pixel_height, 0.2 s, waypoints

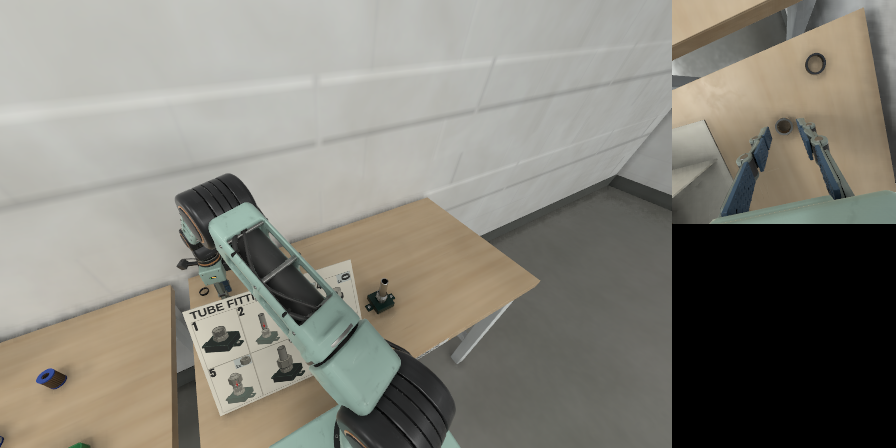R -372 742 483, 0 100 -1, -36 1 93, 46. Base. Camera 789, 0 66 75, 100 0 0

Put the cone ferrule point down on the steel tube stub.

R226294046500500500500 B500500500
